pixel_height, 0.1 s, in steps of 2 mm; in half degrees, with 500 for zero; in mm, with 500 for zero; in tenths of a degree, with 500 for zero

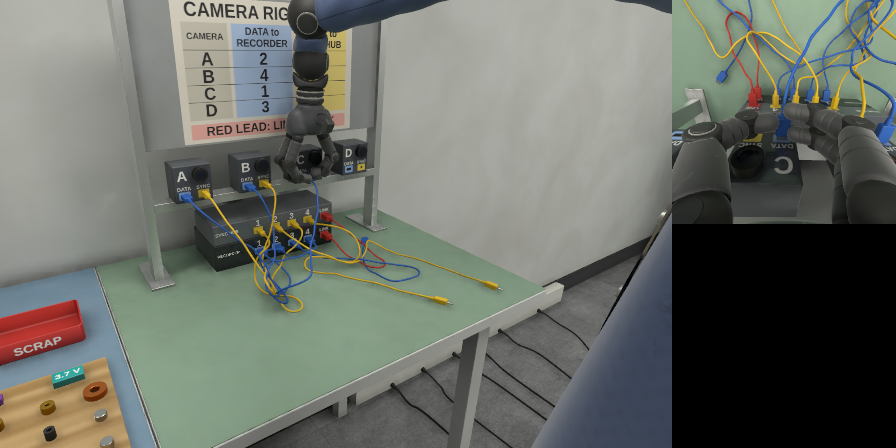R -62 299 1006, -4 100 3, -84 -2 -55, 7, tips 0 -18 159, 15 9 161, -15 15 160. Base. Camera 1296, 1 38 93, 100 -2 0

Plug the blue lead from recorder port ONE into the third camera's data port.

R306179498500500500493t500517490i500486491m500486493 B500500500
